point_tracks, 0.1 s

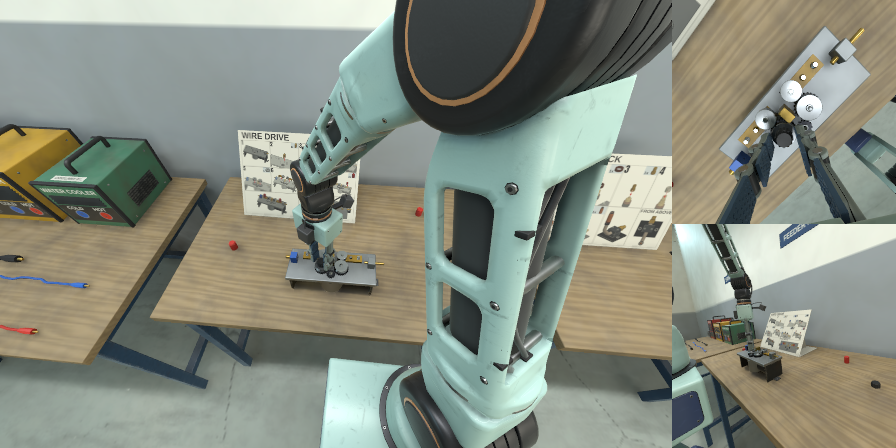R -39 92 654, 0 65 76, 79 47 -40, 33. Base. Camera 692, 0 -65 -76
0: (317.8, 229.2, 0.563)
1: (312.8, 252.5, 0.664)
2: (328.0, 262.9, 0.643)
base: (0.000, 0.000, 0.000)

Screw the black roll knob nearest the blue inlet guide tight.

0: (318.0, 229.3, 0.562)
1: (311.2, 255.0, 0.659)
2: (329.7, 260.4, 0.648)
